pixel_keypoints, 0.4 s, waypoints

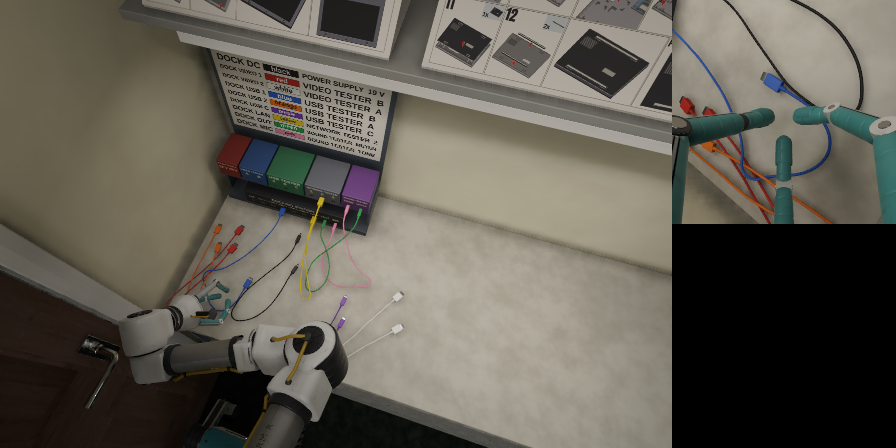R -309 199 1049, 28 -6 96, -41 89 17, 20, tips 0 -16 200, 14 8 199, -14 8 199. Base. Camera 1097, 1 -47 -88

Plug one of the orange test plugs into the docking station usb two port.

R374608533401581529396604530t500497500i502502500m498502500 B500500500
